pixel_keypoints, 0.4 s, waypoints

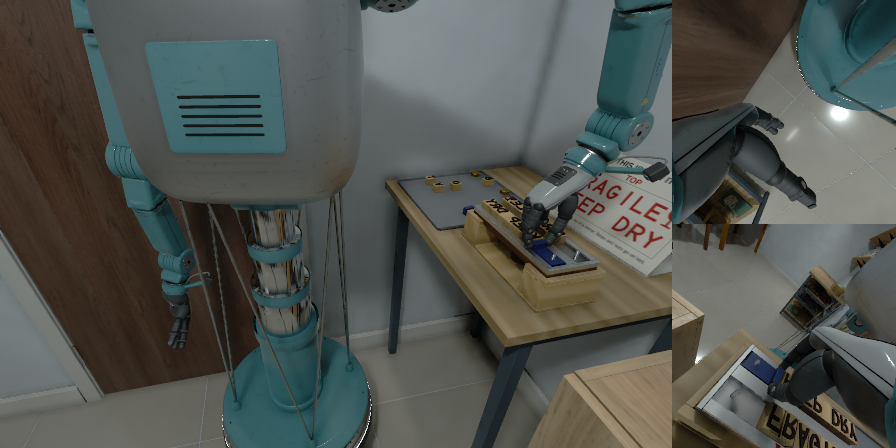R 371 30 637, 3 88 47, -98 12 -15, 13, tips 15 27 124, 15 66 125, 7 45 63. L -415 309 906, -2 92 -40, 23 -38 -90, 96, tips 15 12 123, 21 -106 124, 4 -106 125. Base. Camera 1268, -3 -85 -52

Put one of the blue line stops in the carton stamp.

R718431500710522501692525499t500496500i500504500m500500500 L349607500t500500500
